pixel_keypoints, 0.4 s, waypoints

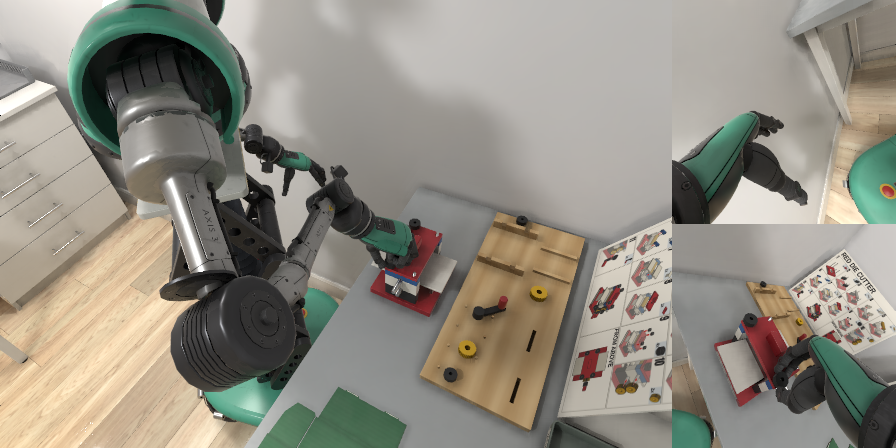R 111 72 853, 10 68 72, 99 -10 -3, 17, tips 8 28 123, 25 59 125, 5 61 125, -10 41 58, -22 41 53. L -96 -107 1272, 9 68 72, -97 24 -10, 96, tips 15 12 123, 21 -106 124, 4 -106 125, -13 -107 122, -28 -104 102. Base. Camera 1579, -9 -69 -72

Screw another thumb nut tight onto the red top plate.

R554491500542554500566551499t502494501i500510500m500508500r500499502l500500502 L461397500 B500500500
